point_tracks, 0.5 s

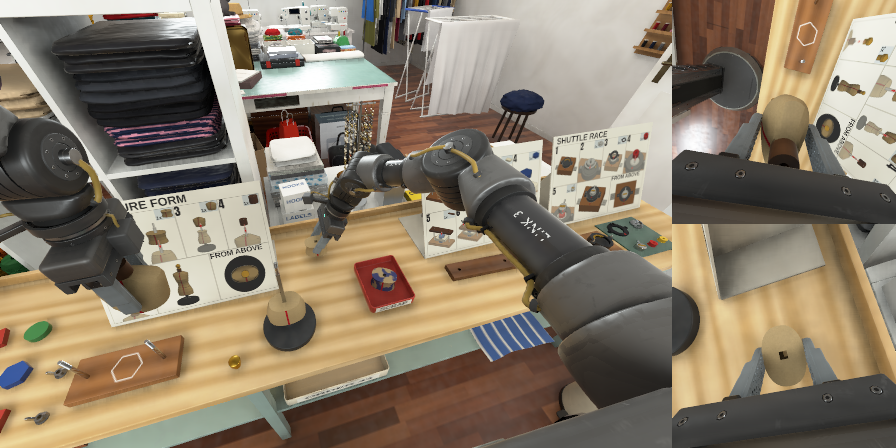R -59 55 801, -46 70 55, -20 -68 71, 47. L -294 91 395, 0 72 69, -28 -67 69, 56. Base. Camera 655, 0 -72 -69
0: (333.4, 212.4, 0.735)
1: (316.7, 250.1, 0.778)
2: (313.4, 233.7, 0.825)
10: (81.0, 226.9, 0.312)
11: (140.0, 265.3, 0.421)
12: (127.6, 308.2, 0.369)
base: (0.000, 0.000, 0.000)

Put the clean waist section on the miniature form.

0: (346.4, 198.5, 0.628)
1: (325.9, 241.7, 0.673)
2: (322.1, 226.0, 0.713)
10: (80.9, 226.9, 0.311)
11: (139.3, 267.8, 0.417)
12: (128.5, 305.1, 0.372)
